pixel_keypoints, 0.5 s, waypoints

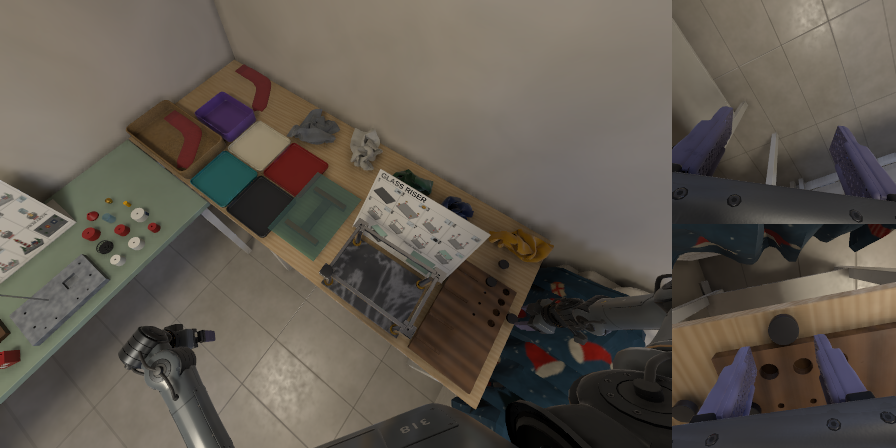R 659 328 887, -1 39 92, -60 74 -31, 57. L -420 348 747, 0 38 92, -96 27 -11, 94. Base. Head -17 68. Camera 1027, 0 -38 -92

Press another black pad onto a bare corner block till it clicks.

R710635510688624509680652509 L333677500 B500500500
